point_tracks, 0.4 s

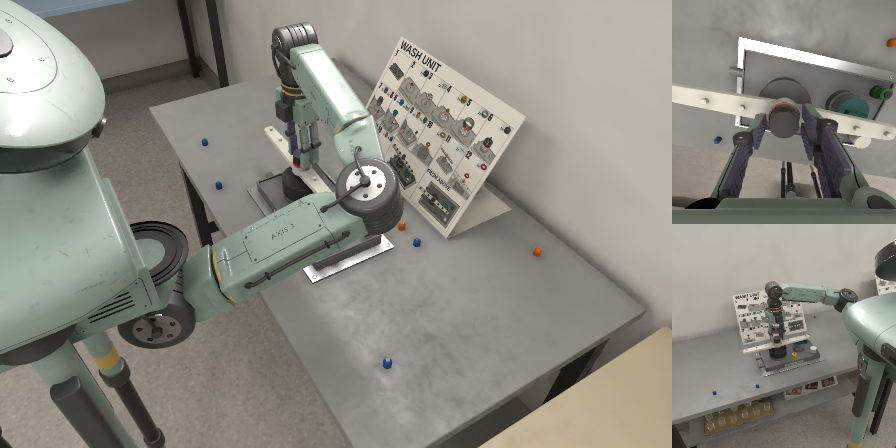R -76 -156 1143, 0 72 69, 66 52 -54, 45. Base. Camera 824, 0 -72 -69
0: (297.5, 102.5, 1.060)
1: (291.1, 144.5, 1.161)
2: (309.6, 157.9, 1.125)
base: (0.000, 0.000, 0.000)

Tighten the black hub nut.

0: (296.7, 102.0, 1.059)
1: (285.0, 151.0, 1.142)
2: (314.8, 150.4, 1.143)
